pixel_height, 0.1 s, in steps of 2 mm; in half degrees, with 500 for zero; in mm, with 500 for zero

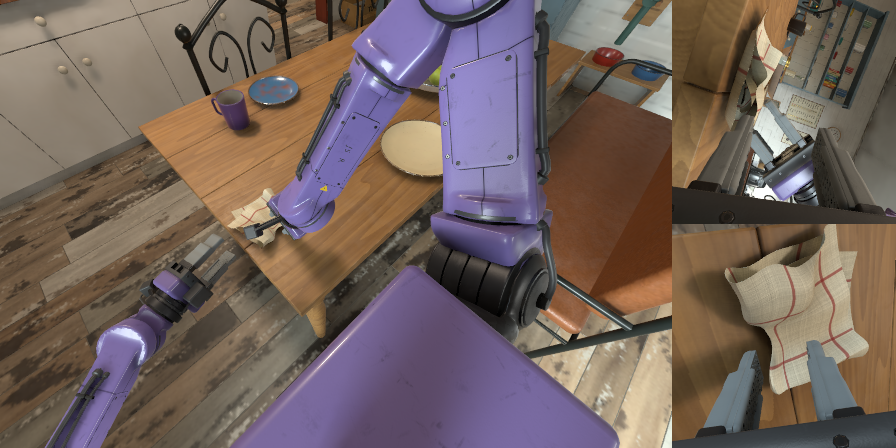R -127 532 356, -38 83 41, -58 -55 60, 39. L -239 504 264, 50 5 86, -13 -98 13, 51. Camera 1334, 0 84 55, 100 0 0

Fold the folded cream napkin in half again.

R275211418494501496500 L222251415500500500500
